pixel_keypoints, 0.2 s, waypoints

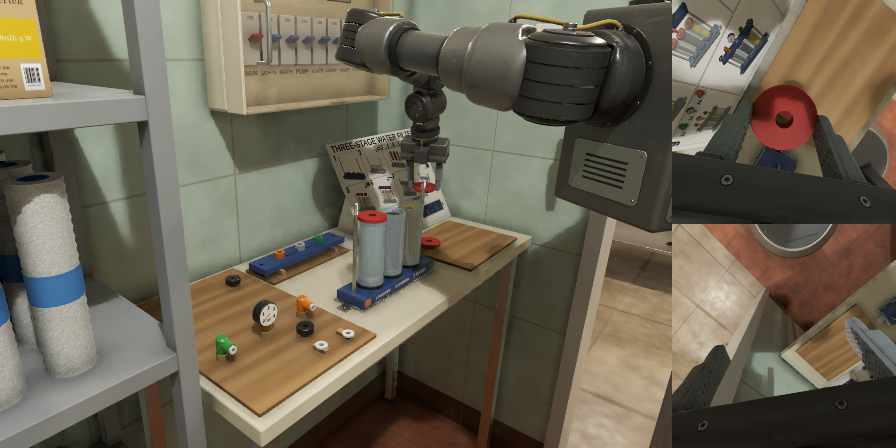R 576 -268 931, -1 94 34, -95 10 -30, 110. L 225 -103 1219, 9 83 55, 92 14 -36, 57. Base. Camera 481, 1 -94 -34

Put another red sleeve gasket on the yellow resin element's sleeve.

R808193500818293500767294500 L572364463587434465559430464 B500500500
